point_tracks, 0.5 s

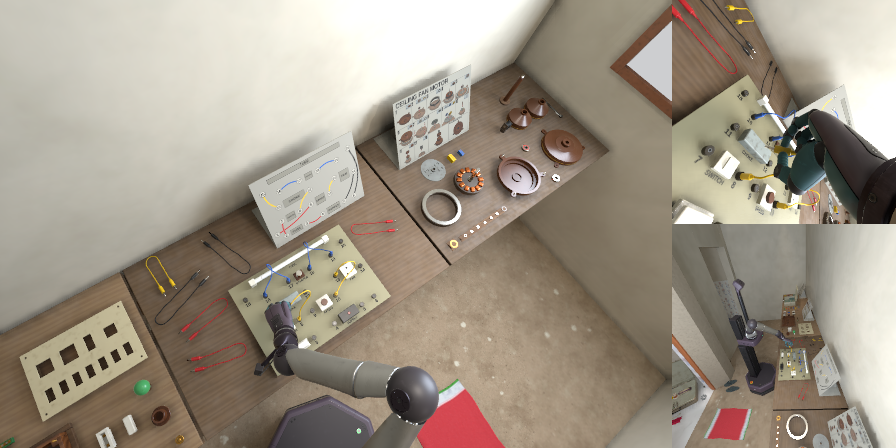R -164 285 1149, 18 8 98, -62 -76 18, 1, tips 17 34 107, 20 55 108, 6 45 62, -10 43 56, -22 42 51. Base. Camera 1323, 9 -40 -91
0: (269.3, 320.0, 1.032)
1: (284.9, 315.8, 1.147)
2: (281.0, 310.4, 1.151)
3: (0.017, 0.034, 0.107)
4: (0.020, 0.055, 0.108)
5: (0.006, 0.045, 0.062)
6: (-0.010, 0.043, 0.056)
7: (-0.022, 0.042, 0.051)
base: (0.000, 0.000, 0.000)

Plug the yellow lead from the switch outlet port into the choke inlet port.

0: (283.0, 304.3, 1.070)
1: (302.2, 296.2, 1.181)
2: (298.3, 291.4, 1.184)
3: (0.018, 0.042, 0.103)
4: (0.021, 0.048, 0.104)
5: (0.006, 0.046, 0.063)
7: (-0.021, 0.042, 0.051)
